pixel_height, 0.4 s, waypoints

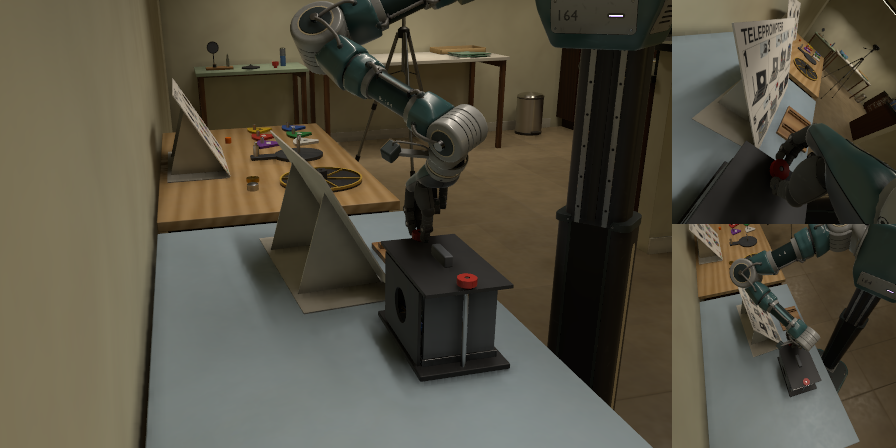R 141 410 1113, -1 100 0, -23 0 97, 23, tips 15 27 124, 23 65 125, 6 65 125, -10 40 65, -21 39 59. Base. Camera 575, -1 33 94, 100 2 0

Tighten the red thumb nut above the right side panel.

R420230164500553500483t504536484i497481493m499483492r500500496l501501496 B500500500
